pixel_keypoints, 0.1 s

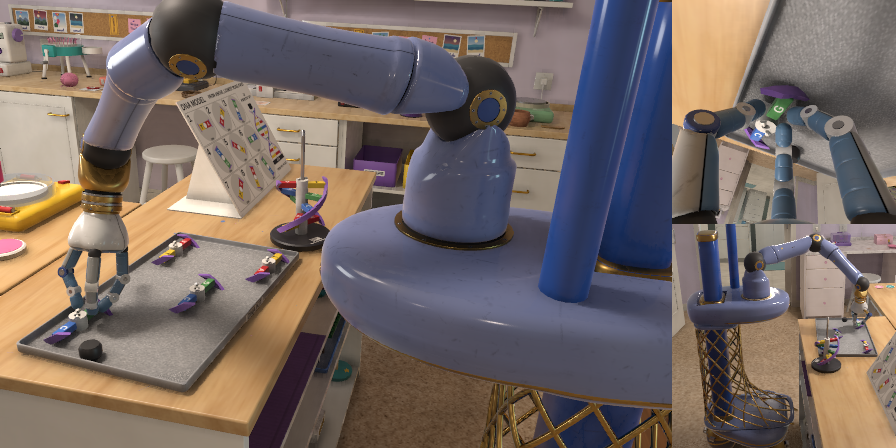R -385 127 904, -12 99 11, 96 14 -25, 20, tips 0 -30 147, 11 6 146, -10 6 146. Base. Camera 1270, 4 -92 -38

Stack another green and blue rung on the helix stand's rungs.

R266517506252623505270630507t500501500i501500501m500500501 B500500500
